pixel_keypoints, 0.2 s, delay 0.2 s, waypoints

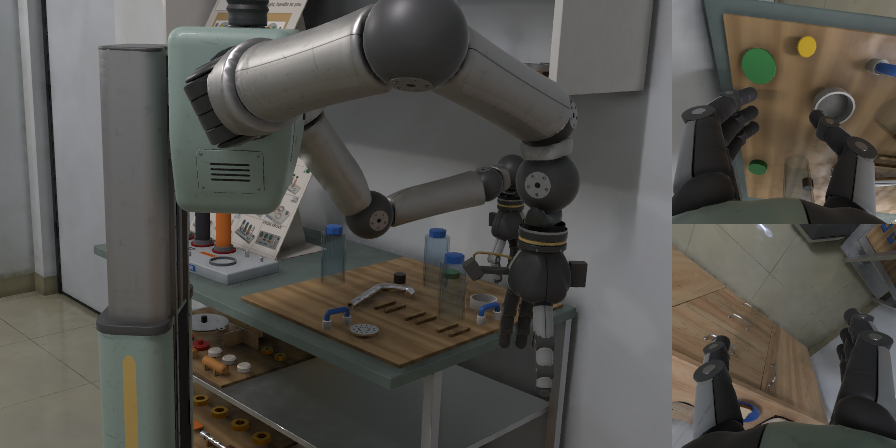R 254 174 1056, -3 97 23, 4 -23 97, 126, tips 0 -75 145, 23 74 147, 0 74 147, -23 74 147. L 394 109 1866, 2 96 27, -72 20 -67, 60, tips 0 39 144, 23 -38 146, 0 -38 147, -23 -38 146. Base. Camera 614, 2 -97 -23

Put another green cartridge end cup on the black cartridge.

R701567500705735500683669500i500500500m500500500r500500500 L697509504683591501703578505t500499500i500500500m500501499r500500500 B500500500
